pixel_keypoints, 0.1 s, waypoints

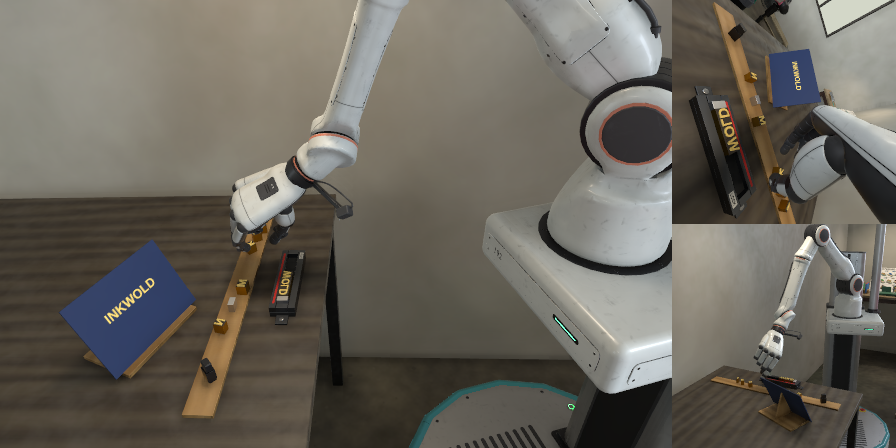R -159 37 1019, -16 51 85, -91 25 -32, 22, tips 21 36 177, 22 97 178, 9 61 105, -14 57 93, -31 55 85. Camera 663, -5 -83 -56

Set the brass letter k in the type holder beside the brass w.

R425472518427516513412524512t500500500i500499500m500500500r500500500l500500500
